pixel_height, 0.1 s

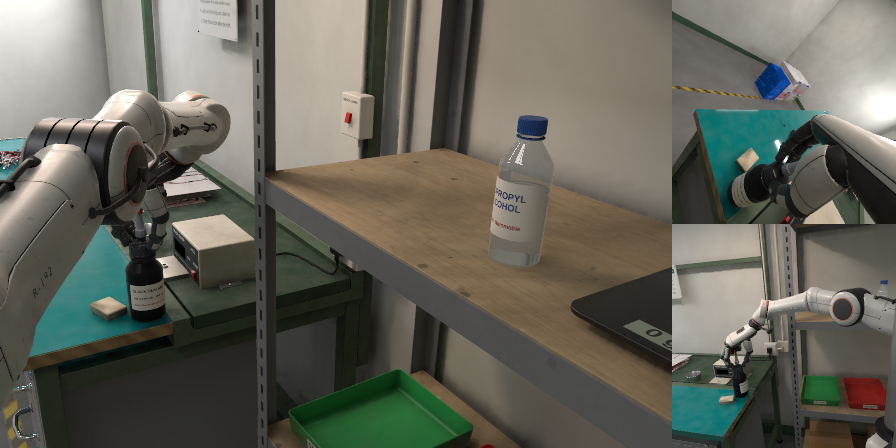R -349 459 1092, -2 98 20, -90 -10 42, 33, tips 23 42 175, 34 96 178, 8 96 178, -14 60 79, -31 59 72. Camera 625, 1 36 93, 100 -3 0

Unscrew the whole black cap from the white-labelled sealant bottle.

R142249144497500499485t501523493i498485497m501486496r500500500l501500500
